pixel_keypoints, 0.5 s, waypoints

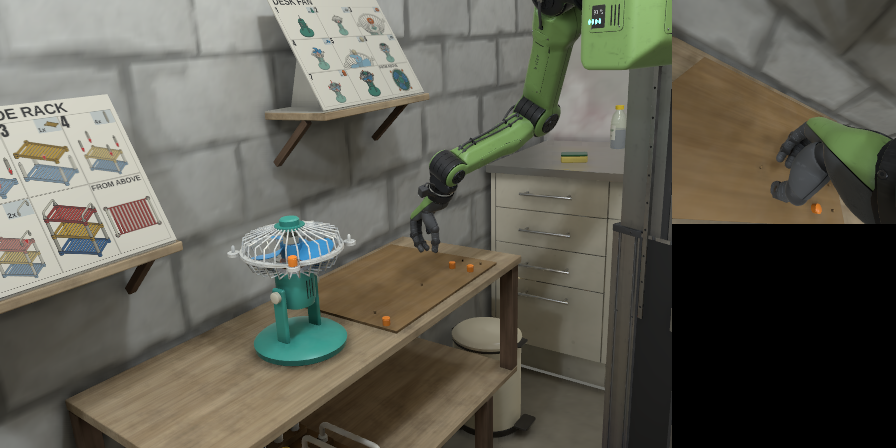R 234 57 1531, 20 97 16, -50 -4 87, 27, tips 15 26 124, 24 68 125, 6 68 125, -10 40 66. Base. Camera 613, -7 -96 -27

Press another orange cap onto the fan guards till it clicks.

R610467567612535576610528573t500500500r500501500 B500500500
